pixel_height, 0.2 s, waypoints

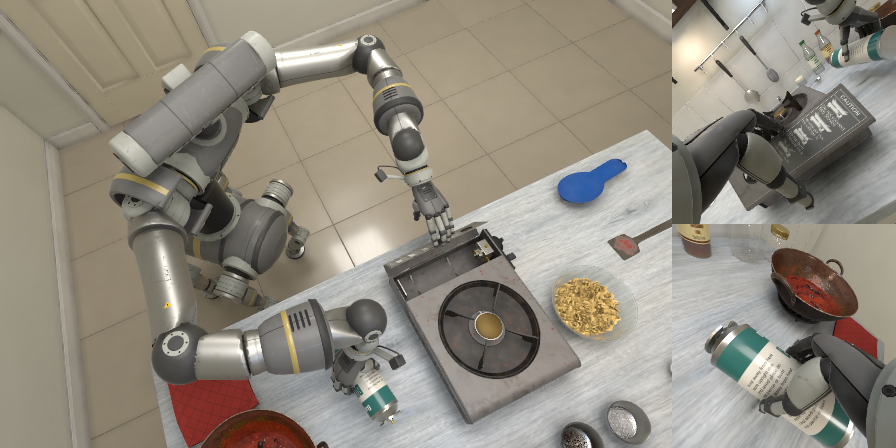R -42 867 84, 29 96 -4, -77 21 -60, 59, tips 15 5 105, 17 77 105, 3 77 105, -11 76 102, -24 75 91. L 121 834 403, 8 94 -33, -39 34 86, 81, tips 13 10 103, 18 -88 104, 3 -91 105, -11 -90 103, -24 -88 86. Camera 957, -10 88 46, 99 11 0

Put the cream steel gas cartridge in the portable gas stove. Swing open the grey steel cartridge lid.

R361374128500500500485t500542489i500476498m501486498r500494500l501497501 L419219115501500501500t500500500i500502501m500503501r500500500
